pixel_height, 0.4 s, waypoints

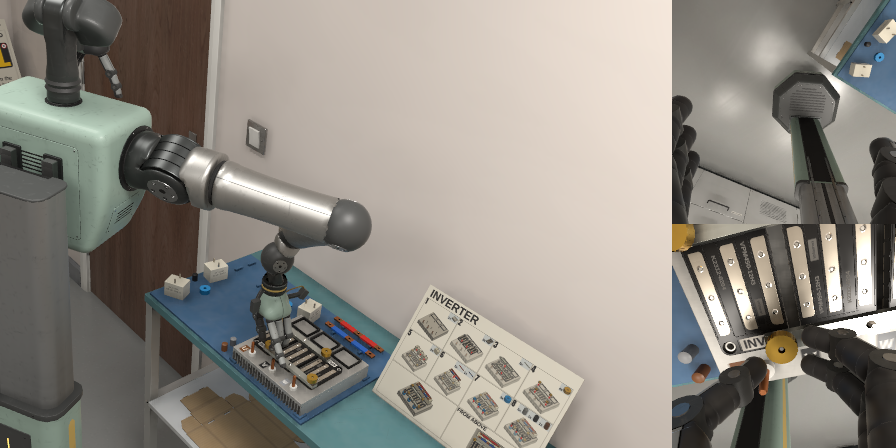R -8 1139 1423, 0 100 -2, 61 -1 -80, 25, tips 0 -22 145, 23 22 146, 0 20 146, -23 99 132. L -524 692 1795, 0 100 0, 94 0 -33, 126, tips 0 76 145, 23 -74 147, 0 -74 147, -23 -74 147. Base. Camera 1239, 7 49 87, 99 -14 0

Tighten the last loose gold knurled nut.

R266343087500500500502t500499500i500500501m500501500r500504496 L091084547 B500500500
